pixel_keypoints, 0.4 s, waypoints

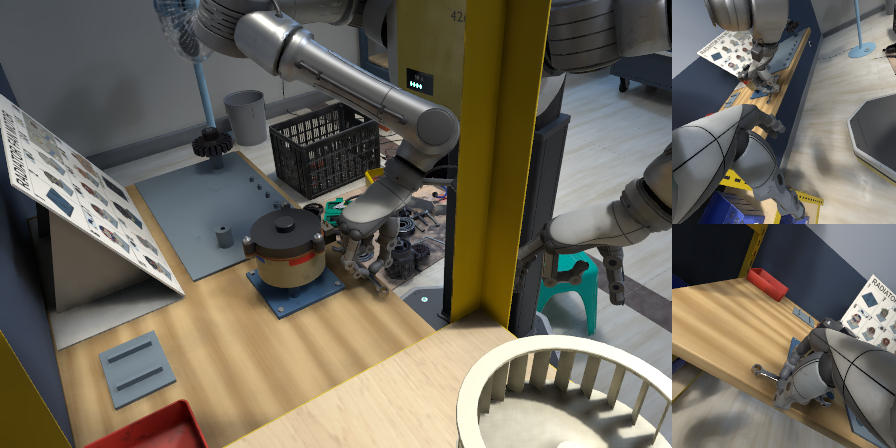R 50 75 840, -1 87 50, -88 23 -42, 0, tips 18 43 123, 20 60 124, 7 49 68, -11 47 61. L 308 82 722, 8 82 57, 95 11 -30, 104, tips 9 10 133, 26 -112 134, 7 -112 135, -11 -43 71. Base. Camera 553, -8 -82 -56

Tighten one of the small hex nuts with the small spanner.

R535474504t501509496i501491495m500500500r500499501 L744479500777601501682580499t500500501i500500500m500499500r500500500 B500500500
